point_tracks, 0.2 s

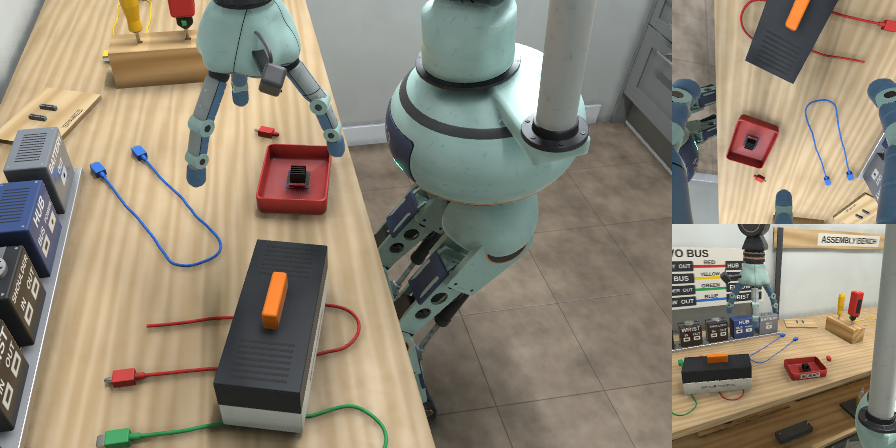R -81 -92 637, 0 72 69, -98 -13 13, 142, tips 0 -82 146, 71 41 146, -71 41 147. Base. Camera 1444, 0 -72 -69
0: (245.6, 25.5, 0.554)
1: (333.6, 143.5, 0.627)
2: (182.8, 126.3, 0.648)
3: (0.000, -0.082, 0.146)
4: (0.071, 0.041, 0.146)
5: (-0.071, 0.041, 0.147)
base: (0.000, 0.000, 0.000)

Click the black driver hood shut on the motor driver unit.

done
